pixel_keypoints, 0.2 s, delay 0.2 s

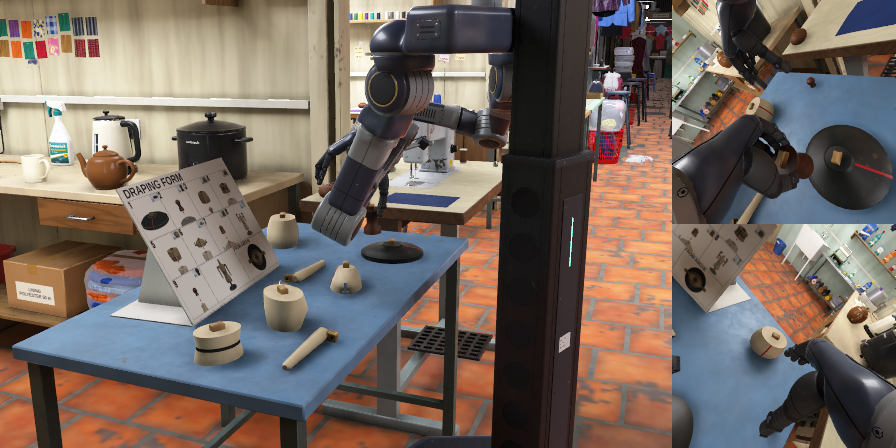R 14 -118 1929, 1 97 24, -100 0 7, 96, tips 15 -12 123, 21 106 124, 4 106 125, -13 107 122, -28 104 102. L 91 -36 1778, 1 97 24, 61 19 -77, 37, tips 15 -20 124, 21 -71 126, 4 -72 126, -12 -65 122, -27 -67 109. Base. Camera 520, -1 -97 -24

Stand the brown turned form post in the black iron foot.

R504368500525434500483434500t500500500i500500500m500500500r500500500 L555412519561483522550479515t501481496i499511498m501507498l500500500 B500500500
